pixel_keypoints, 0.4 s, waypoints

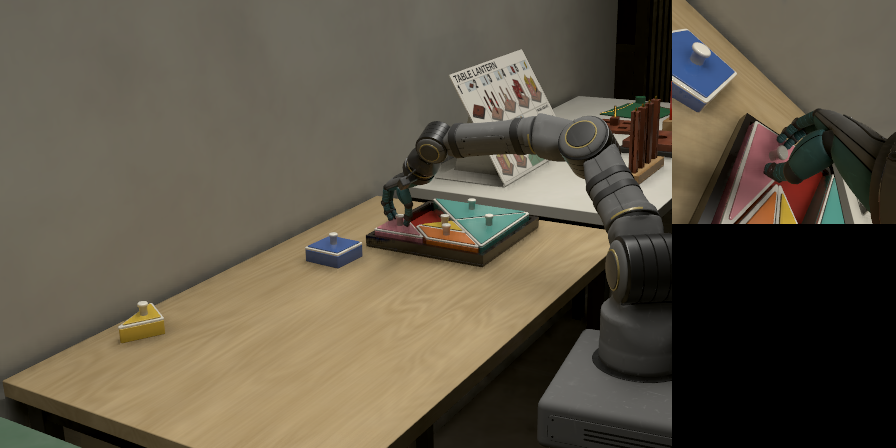R 129 -12 2063, 7 91 41, -60 -29 74, 32, tips 12 17 104, 18 61 105, 3 62 105. Base. Camera 1497, -4 -95 -31

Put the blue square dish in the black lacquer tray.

R555384492568471491549459493t500500500i500499500m500500500
